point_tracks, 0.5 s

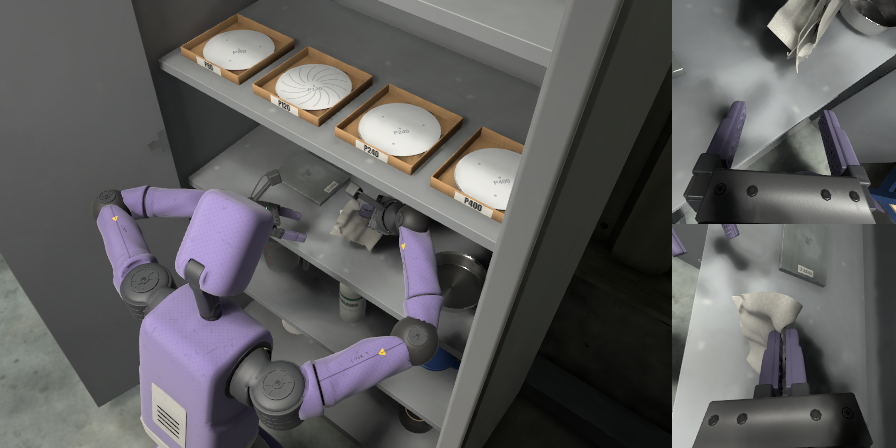R 63 -27 1319, -44 -12 89, 39 -92 7, 3. L -83 5 1382, 88 24 41, 19 62 -76, 66. Camera 1110, 0 -66 -75
0: (395.4, 216.6, 1.213)
1: (363.1, 215.3, 1.319)
2: (367.4, 205.2, 1.320)
10: (245.5, 211.7, 1.333)
11: (299.7, 237.9, 1.350)
12: (294.3, 213.4, 1.415)

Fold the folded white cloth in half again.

0: (395.9, 214.0, 1.218)
1: (361.6, 214.7, 1.321)
2: (365.4, 203.4, 1.323)
10: (243.2, 221.1, 1.322)
11: (298.7, 245.9, 1.335)
12: (295.9, 215.9, 1.391)
